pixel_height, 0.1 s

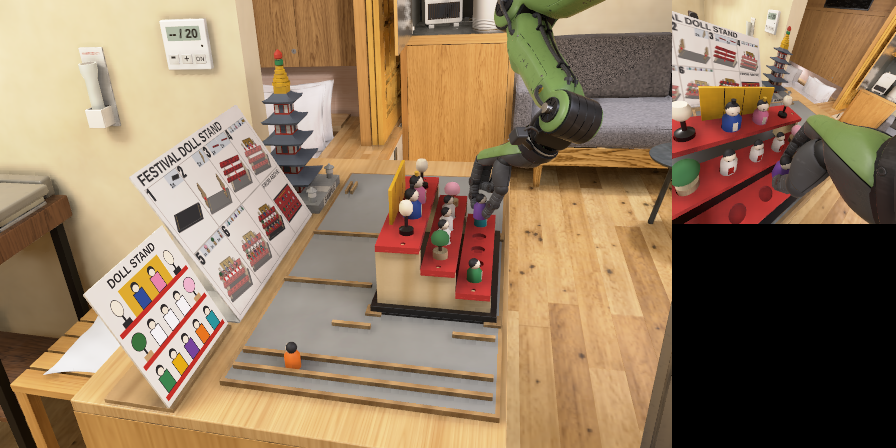R 220 447 931, -27 96 -3, -36 -7 93, 9, tips 15 30 125, 15 65 125, 6 43 68, -10 41 60. Base. Camera 592, -3 45 89, 100 7 0

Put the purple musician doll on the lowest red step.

R480216124500500500491t500504499i501495499m500500500r500500500 B500500500
